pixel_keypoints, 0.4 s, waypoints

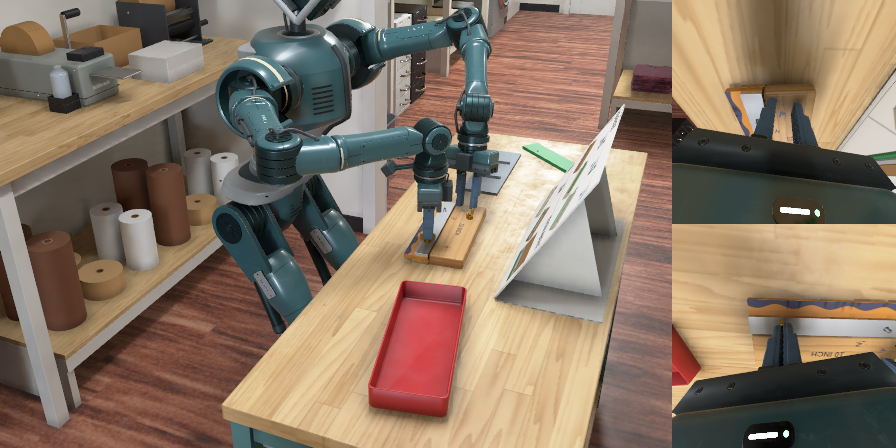R 188 17 1505, 3 89 46, 11 -46 88, 2. L 293 -50 1646, -5 96 28, 81 20 -55, 22. Base. Camera 760, -3 -89 -46

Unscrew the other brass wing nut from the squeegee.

R592432500590523488590501511 L634390502638471501619465503 B500500500
